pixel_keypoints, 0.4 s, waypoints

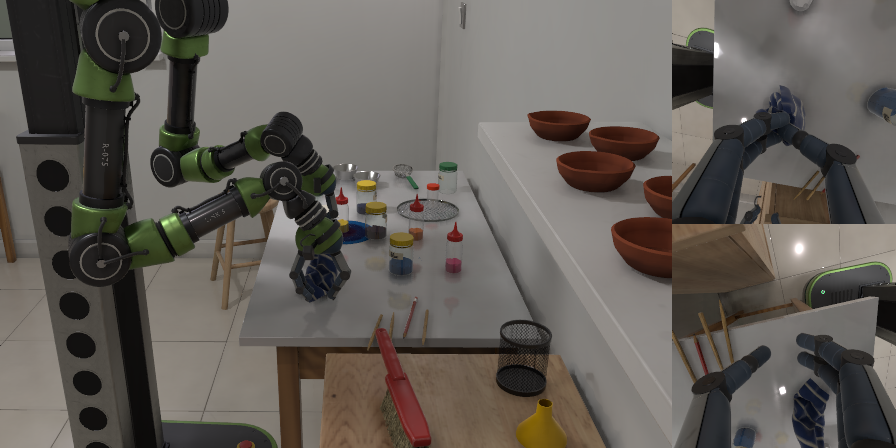R -31 132 1378, 1 93 37, -99 -5 15, 28, tips 0 -23 145, 12 22 147, -12 22 147. L -44 12 1592, 0 93 37, 99 -5 12, 0, tips 0 2 141, 12 -3 143, -12 -7 145. Base. Camera 728, -1 -93 -37

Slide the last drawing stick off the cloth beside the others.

R479520502494605502467602502t500500500i500500500m500500500 L480455519485528519476529519t500488494i500509496m500515493 B500500500
